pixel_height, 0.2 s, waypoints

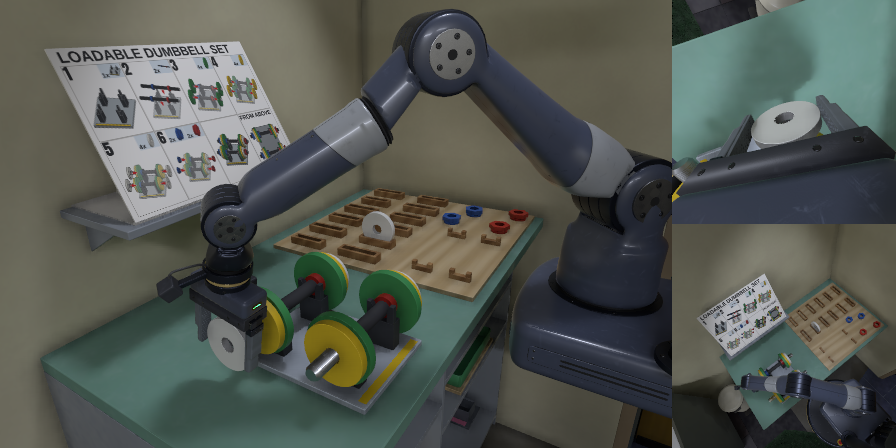R -181 434 599, -15 98 9, -81 -17 56, 89. Base. Camera 517, -1 37 93, 100 3 0

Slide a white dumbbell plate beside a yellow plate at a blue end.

R229343085500500500490 B500500500
